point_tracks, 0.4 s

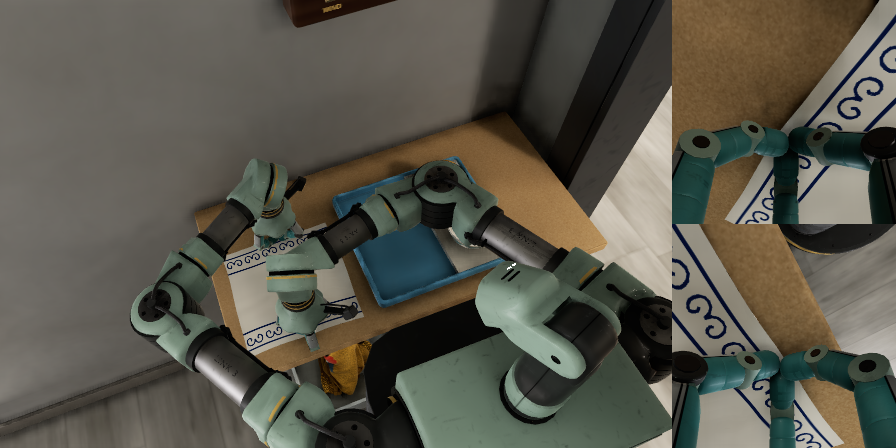R -56 212 1052, 6 57 82, -64 66 -41, 1, tips 0 -12 138, 7 2 136, -7 2 136. L -130 27 1175, -1 42 91, 99 16 -7, 1, tips 0 12 138, 6 -2 136, -6 -2 135. Base. Camera 1006, -5 -54 -84
0: (299.3, 304.1, 0.954)
1: (310.1, 327.5, 1.057)
2: (302.9, 335.6, 1.048)
3: (0.000, -0.012, 0.138)
4: (0.007, 0.002, 0.136)
5: (-0.007, 0.002, 0.136)
10: (269.5, 211.4, 1.066)
11: (280.0, 236.2, 1.174)
12: (270.6, 234.7, 1.175)
13: (0.000, 0.012, 0.138)
14: (0.006, -0.002, 0.136)
15: (-0.006, -0.002, 0.135)
base: (0.000, 0.000, 0.000)

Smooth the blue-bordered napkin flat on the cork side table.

0: (299.4, 302.9, 0.957)
1: (317.1, 318.7, 1.068)
2: (295.9, 342.4, 1.043)
3: (0.000, -0.043, 0.148)
4: (0.021, 0.011, 0.145)
5: (-0.020, 0.012, 0.145)
10: (270.5, 213.2, 1.066)
11: (290.2, 239.2, 1.173)
12: (262.1, 234.7, 1.177)
13: (0.000, 0.043, 0.148)
14: (0.021, -0.012, 0.145)
15: (-0.020, -0.011, 0.145)
